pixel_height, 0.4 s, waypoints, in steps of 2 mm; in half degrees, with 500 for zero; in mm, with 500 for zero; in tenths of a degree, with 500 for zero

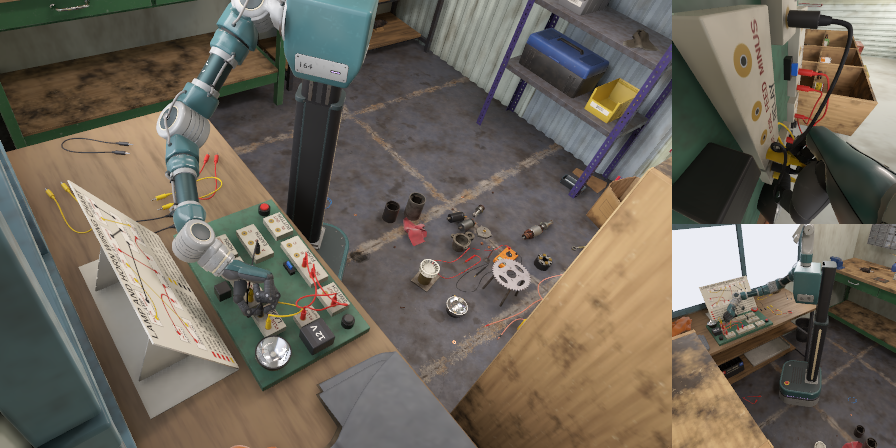R -26 955 572, 35 55 -76, 91 0 42, 0, tips 15 35 105, 19 55 108, 7 45 63, -10 43 56, -22 42 51. Base. Camera 1791, 10 74 67, 99 -14 0

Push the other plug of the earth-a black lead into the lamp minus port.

R263316414500500501500t504514493i503485491m500500500r500500500l500500500 B500500500
